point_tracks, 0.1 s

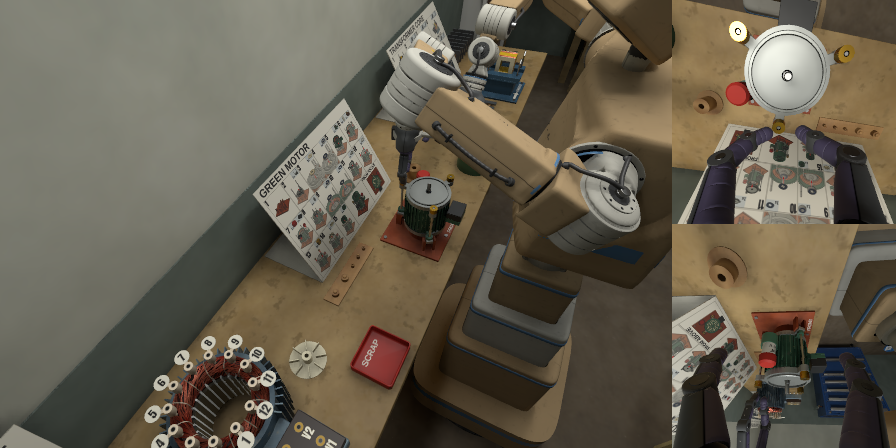R 314 -213 1048, -23 90 36, 82 38 -43, 126, tips 0 -75 146, 0 74 147. L 173 -127 967, 9 65 76, -30 74 -60, 25, tips 0 21 146, 0 -21 146. Base. Camera 862, -9 -65 -76
0: (466.4, 99.1, 1.005)
1: (426.0, 136.6, 1.080)
2: (477.2, 152.3, 1.017)
3: (0.000, -0.075, 0.146)
4: (0.000, 0.074, 0.147)
10: (406.7, 132.5, 0.876)
11: (402.4, 178.3, 0.953)
12: (405.8, 166.3, 0.981)
13: (0.000, 0.021, 0.146)
14: (0.000, -0.021, 0.146)
base: (0.000, 0.000, 0.000)

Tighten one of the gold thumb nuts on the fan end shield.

0: (466.5, 99.0, 1.005)
1: (426.1, 136.6, 1.079)
2: (477.2, 152.2, 1.018)
10: (406.2, 130.7, 0.882)
11: (404.8, 176.4, 0.958)
12: (402.3, 164.2, 0.988)
14: (0.000, -0.020, 0.146)
